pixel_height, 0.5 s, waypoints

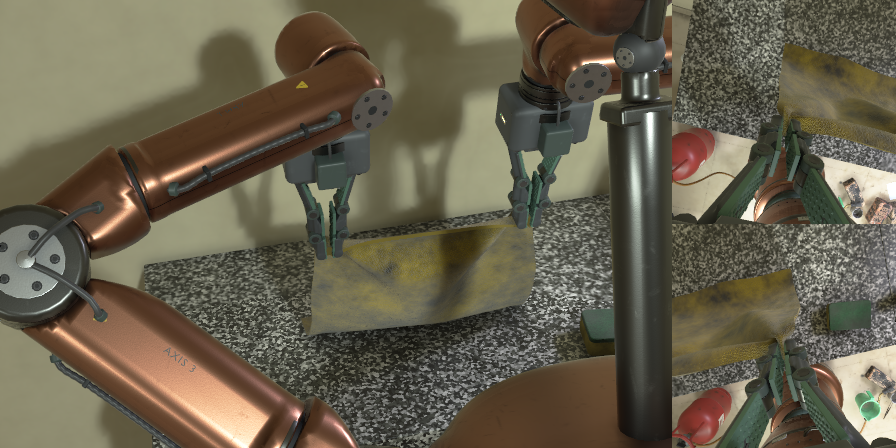R 203 682 1010, -3 99 16, 98 0 19, 4. L -46 681 962, -3 99 17, 98 0 19, 6. Camera 929, -3 56 83, 100 5 0

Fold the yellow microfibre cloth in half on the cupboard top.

R516145312507500501499 L316174313507500502498
